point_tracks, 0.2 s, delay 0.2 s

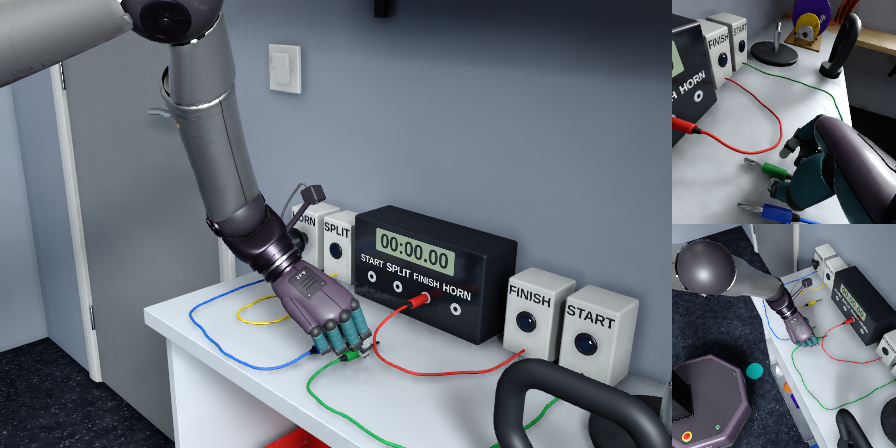R 20 161 911, 32 77 55, 65 24 -72, 16, tips 15 25 124, 15 69 126, 6 44 74, -10 40 66, -21 40 59. Camera 469, 0 -95 -32
0: (320.3, 277.2, 0.846)
1: (341.3, 336.8, 0.924)
2: (359.0, 346.7, 0.898)
3: (0.015, 0.025, 0.124)
4: (0.015, 0.069, 0.126)
5: (0.006, 0.044, 0.074)
6: (-0.010, 0.040, 0.066)
7: (-0.021, 0.040, 0.059)

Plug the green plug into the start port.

0: (322.4, 286.6, 0.853)
1: (343.0, 345.0, 0.931)
2: (360.6, 354.9, 0.905)
4: (0.015, 0.070, 0.126)
5: (0.007, 0.044, 0.074)
6: (-0.010, 0.040, 0.065)
